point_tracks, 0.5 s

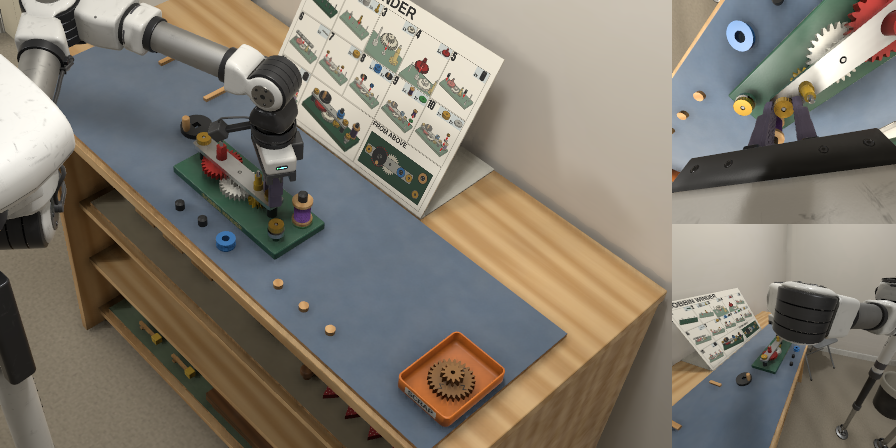R -102 -50 1652, -5 69 72, -27 -70 66, 23. Base. Camera 1235, 5 -69 -72
0: (272.4, 135.9, 1.566)
1: (274.8, 201.1, 1.638)
2: (268.6, 182.8, 1.667)
base: (0.000, 0.000, 0.000)

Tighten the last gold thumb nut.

0: (272.1, 136.6, 1.565)
1: (268.9, 196.3, 1.645)
2: (274.0, 188.4, 1.658)
